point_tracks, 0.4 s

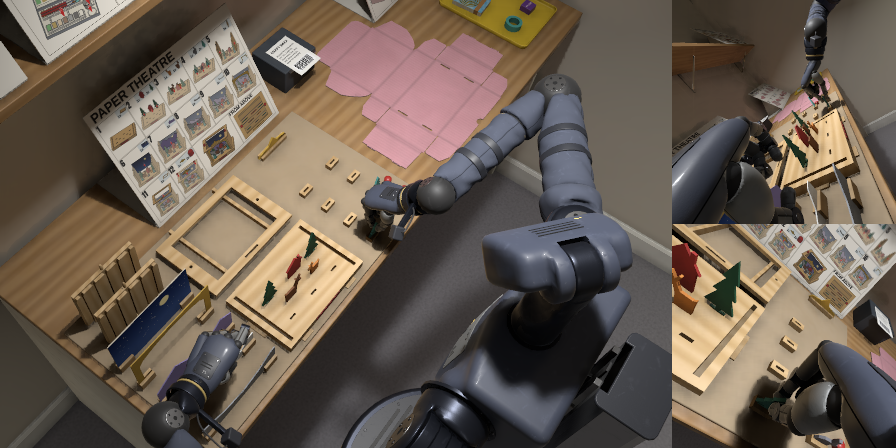R 85 0 1543, -6 51 86, -81 -53 26, 0, tips 15 37 125, 17 53 126, 6 43 74, -10 40 66, -21 39 60. L -177 233 1305, 18 3 98, -40 92 4, 18, tips 17 -24 106, 17 -70 108, 6 -43 74, -10 -40 66, -22 -39 60. Base. Camera 2194, 7 -52 -85
0: (380.7, 192.7, 1.440)
1: (378.0, 225.6, 1.540)
2: (370.4, 220.7, 1.545)
3: (0.015, 0.037, 0.125)
4: (0.017, 0.053, 0.126)
5: (0.006, 0.043, 0.074)
6: (-0.010, 0.040, 0.066)
7: (-0.021, 0.039, 0.060)
10: (215.6, 360.5, 1.187)
11: (234.2, 359.8, 1.306)
12: (242.4, 340.9, 1.304)
13: (0.017, -0.024, 0.106)
14: (0.017, -0.070, 0.108)
15: (0.006, -0.043, 0.074)
16: (-0.010, -0.040, 0.066)
17: (-0.022, -0.039, 0.060)
base: (0.000, 0.000, 0.000)

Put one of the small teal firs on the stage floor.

0: (380.9, 192.2, 1.437)
1: (378.3, 225.1, 1.538)
2: (370.7, 220.2, 1.543)
3: (0.016, 0.045, 0.122)
4: (0.018, 0.046, 0.123)
5: (0.006, 0.043, 0.070)
6: (-0.010, 0.040, 0.062)
7: (-0.020, 0.039, 0.055)
10: (215.5, 360.5, 1.187)
11: (234.2, 359.7, 1.306)
12: (242.4, 340.9, 1.304)
16: (-0.010, -0.041, 0.066)
17: (-0.021, -0.039, 0.059)
